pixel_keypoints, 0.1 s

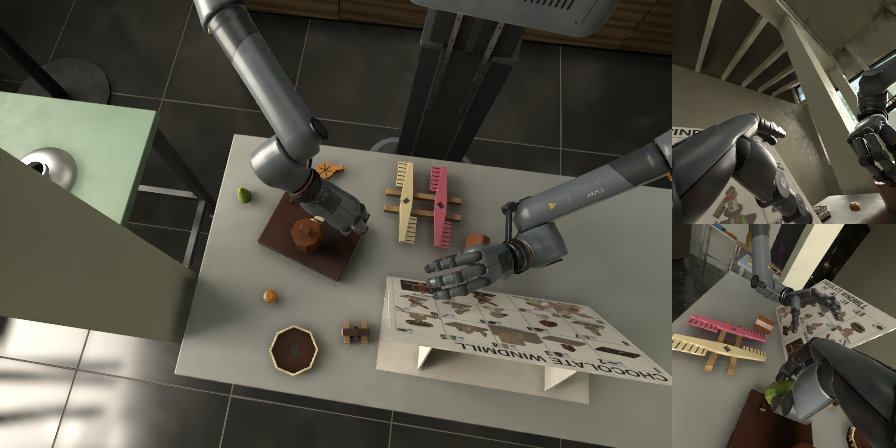R 29 -12 909, 18 30 94, 81 49 -31, 17, tips 17 29 124, 25 63 125, 6 62 125, -13 42 57. L 184 82 816, -92 24 30, 29 -8 95, 96, tips 17 13 122, 29 -106 123, 6 -107 125, -18 -107 121. Base. Camera 957, -2 -31 -95

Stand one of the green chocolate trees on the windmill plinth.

R510460526509490519517498526t501513496i499493498m500493497r500499500 L667544500m500500500 B500500500
